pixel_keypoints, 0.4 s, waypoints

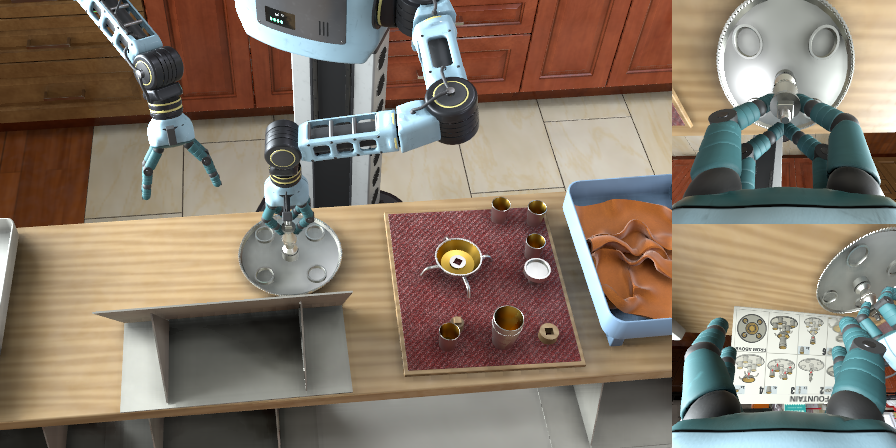R -290 -77 1750, 11 91 40, 97 -19 15, 112, tips 19 -66 131, 19 66 131, -19 66 131, -19 -66 131. L -92 -4 1840, 1 62 78, -100 4 -2, 12, tips 19 15 130, 19 -13 130, -19 -5 130, -19 5 130. Base. Camera 1525, 0 -63 -78

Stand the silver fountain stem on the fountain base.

R333347500t500500500i500500500m500500500r500500500 L450434499448495499458494499t500482492i500529484m500527481r500473481 B500500500
